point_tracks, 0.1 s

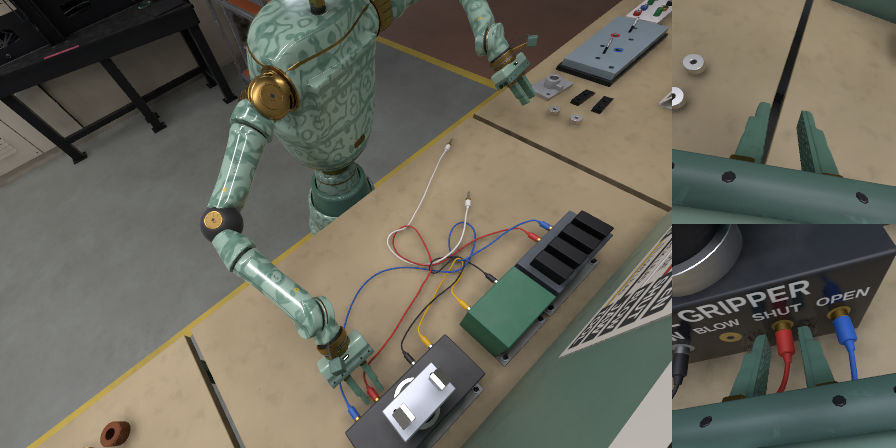R 76 360 644, 59 80 10, -77 59 -22, 28. L 590 -390 920, 64 75 15, -70 65 -29, 28. Base. Camera 1596, -17 -54 -82
0: (337.4, 347.8, 0.632)
1: (378.4, 382.1, 0.650)
2: (361.6, 398.2, 0.639)
10: (505.0, 63.8, 0.902)
11: (522.7, 100.5, 0.913)
12: (530.7, 92.2, 0.927)
base: (0.000, 0.000, 0.000)

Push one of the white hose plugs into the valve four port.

0: (335.3, 346.6, 0.631)
1: (377.0, 379.9, 0.649)
2: (360.6, 396.6, 0.638)
10: (505.0, 63.9, 0.902)
11: (522.7, 100.6, 0.913)
12: (530.7, 92.3, 0.927)
